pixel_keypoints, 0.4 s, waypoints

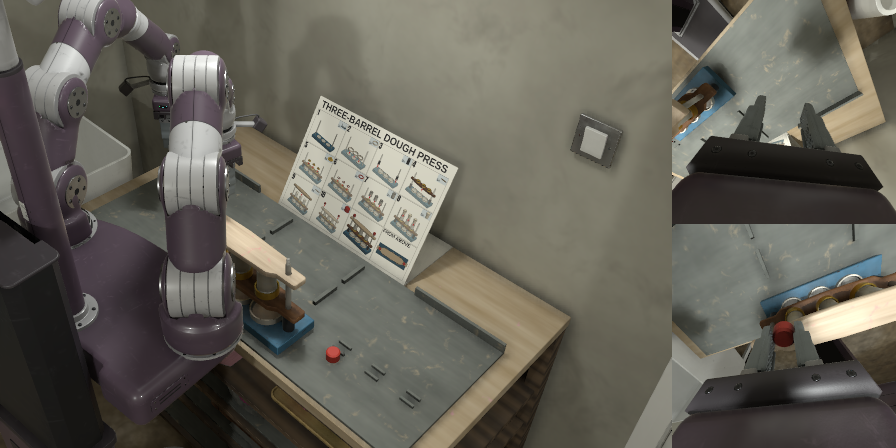R -238 -81 1569, -3 76 65, 60 54 -59, 29. L -382 -205 1730, -4 76 65, 0 -65 76, 50. Base. Camera 1226, 4 -76 -65

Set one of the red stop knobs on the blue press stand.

R371368498367433495383444502 L331300500 B500500500
